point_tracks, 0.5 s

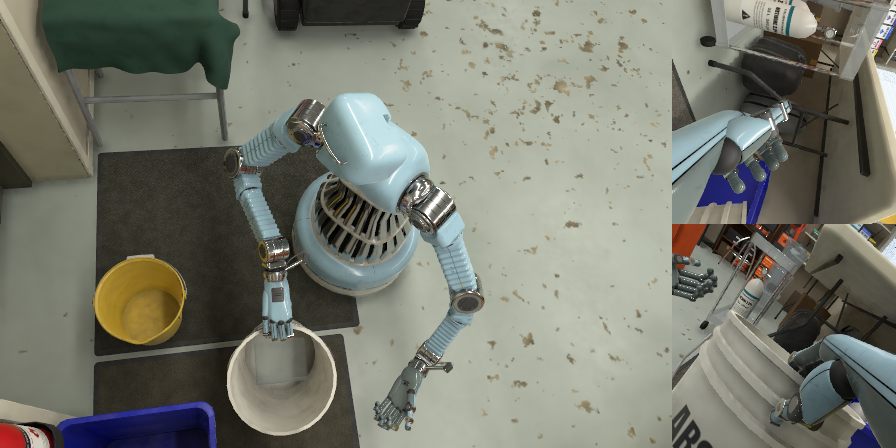R -152 299 1629, -8 49 87, 12 87 -48, 1, tips 17 79 124, 24 99 128, 7 94 129, -11 100 122, -27 113 106. L 151 515 1576, -56 -24 -79, 33 -94 6, 0, tips 66 -133 67, 25 -123 113, 5 -129 120, -14 -121 115, -33 -106 98. Camera 2078, 14 -39 -91
0: (283.2, 310.3, 1.525)
1: (282.8, 321.5, 1.634)
2: (283.4, 328.4, 1.624)
3: (0.017, 0.079, 0.124)
4: (0.024, 0.099, 0.128)
5: (0.007, 0.094, 0.129)
6: (-0.011, 0.100, 0.122)
7: (-0.027, 0.113, 0.106)
10: (407.8, 404.0, 1.671)
11: (389.6, 401.2, 1.577)
12: (387.3, 408.0, 1.576)
13: (0.066, -0.133, 0.067)
14: (0.025, -0.123, 0.113)
15: (0.005, -0.129, 0.120)
16: (-0.014, -0.121, 0.115)
17: (-0.033, -0.106, 0.098)

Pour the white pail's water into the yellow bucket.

0: (281.6, 310.7, 1.440)
1: (281.5, 316.3, 1.555)
2: (281.8, 323.4, 1.548)
3: (0.017, 0.090, 0.120)
4: (0.023, 0.090, 0.124)
5: (0.006, 0.087, 0.125)
6: (-0.011, 0.099, 0.121)
10: (406.8, 403.8, 1.671)
11: (388.7, 401.3, 1.576)
12: (386.4, 408.0, 1.575)
13: (0.066, -0.133, 0.068)
14: (0.025, -0.124, 0.113)
17: (-0.033, -0.105, 0.098)
